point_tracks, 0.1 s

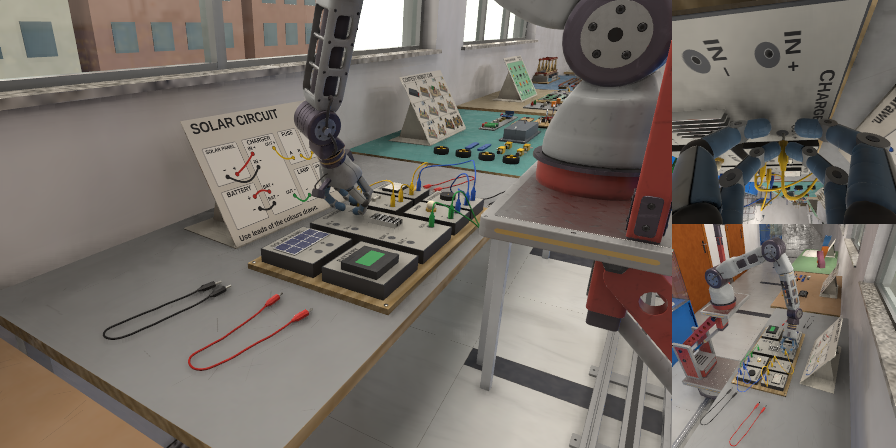R 43 -41 1154, 32 65 69, -79 -21 57, 22, tips 18 -20 131, 18 18 128, -18 9 143, -18 -12 145. Base. Camera 451, -1 -93 -37
0: (336.9, 168.6, 1.071)
1: (360.4, 207.2, 1.142)
2: (345.9, 203.9, 1.166)
3: (0.018, -0.020, 0.131)
4: (0.018, 0.018, 0.128)
5: (-0.018, 0.009, 0.143)
6: (-0.018, -0.012, 0.145)
base: (0.000, 0.000, 0.000)

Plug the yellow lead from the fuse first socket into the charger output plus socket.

0: (337.2, 169.2, 1.072)
1: (360.6, 207.8, 1.142)
2: (346.1, 204.5, 1.166)
3: (0.018, -0.020, 0.130)
4: (0.018, 0.017, 0.128)
5: (-0.018, 0.016, 0.142)
6: (-0.018, -0.020, 0.145)
